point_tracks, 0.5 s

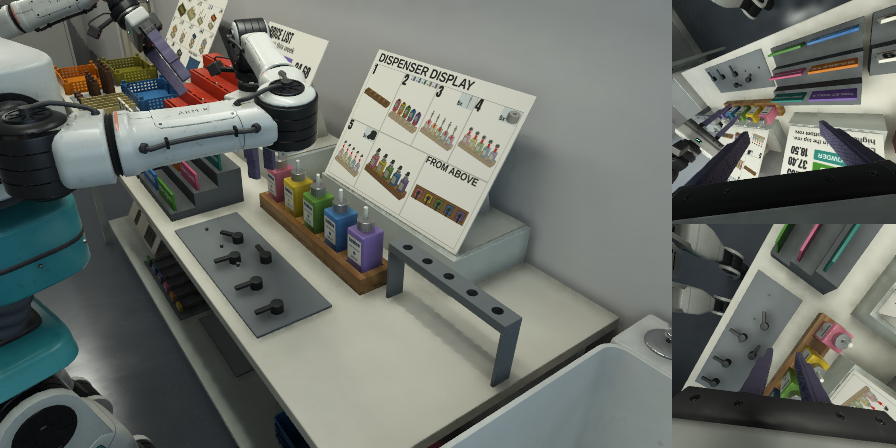R -151 -114 1101, 1 86 52, 52 -44 73, 40. L -355 -326 1245, 60 78 20, -32 0 95, 128. Base. Camera 1445, 0 -86 -51
0: (256.1, 110.1, 1.040)
1: (251.7, 172.4, 1.079)
2: (270.0, 161.6, 1.123)
10: (146.3, 37.4, 1.221)
11: (179.5, 89.0, 1.315)
12: (182.8, 73.1, 1.175)
base: (0.000, 0.000, 0.000)

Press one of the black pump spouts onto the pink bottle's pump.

0: (230.5, 151.4, 1.047)
1: (227.8, 212.1, 1.086)
2: (245.0, 199.3, 1.132)
10: (146.4, 37.5, 1.221)
11: (179.5, 89.0, 1.315)
12: (183.0, 73.2, 1.175)
